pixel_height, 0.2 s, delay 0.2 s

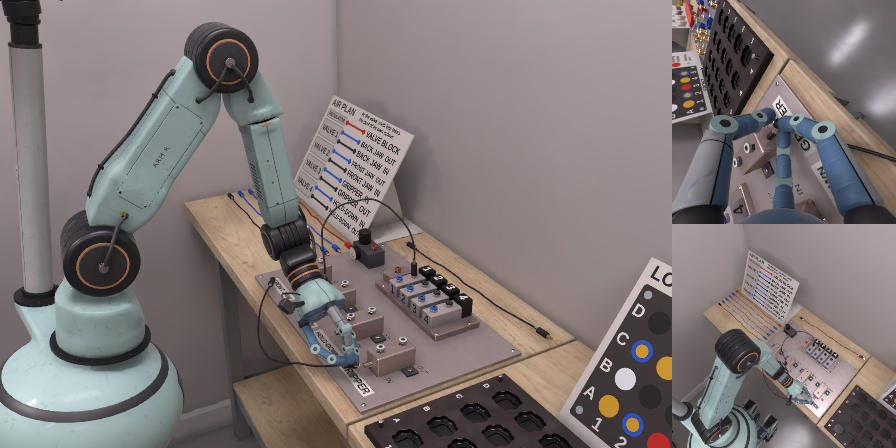R 3 719 932, 42 64 -64, -36 77 53, 12, tips 0 -20 147, 1 0 143, -18 10 150. Camera 755, -1 44 90, 100 2 0

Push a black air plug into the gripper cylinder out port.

R343364026500500500497t500500500i494502498m508496497
